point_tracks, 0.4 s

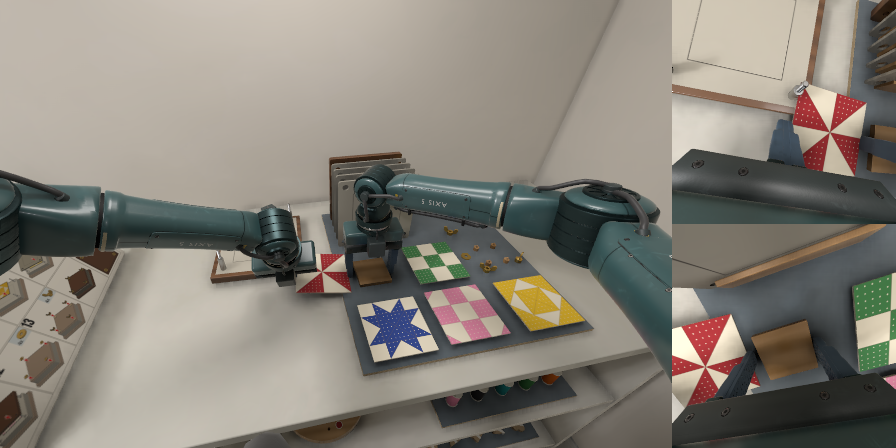R 75 98 646, 3 79 62, 99 -9 7, 79. L -94 108 625, -1 45 89, 99 -11 7, 0. Base. Head -12 38. Camera 494, 0 -79 -61
0: (372.0, 224.6, 0.572)
1: (346.7, 270.1, 0.643)
2: (391.4, 265.5, 0.650)
10: (282.2, 253.9, 0.518)
11: (295.3, 273.8, 0.625)
12: (285.8, 275.0, 0.624)
base: (0.000, 0.000, 0.000)
head: (-0.201, 0.660)

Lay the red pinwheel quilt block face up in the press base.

0: (370.8, 223.0, 0.569)
1: (344.9, 268.8, 0.639)
2: (390.2, 264.4, 0.647)
10: (283.0, 251.6, 0.514)
11: (296.5, 272.0, 0.622)
12: (286.9, 273.1, 0.621)
head: (-0.200, 0.659)
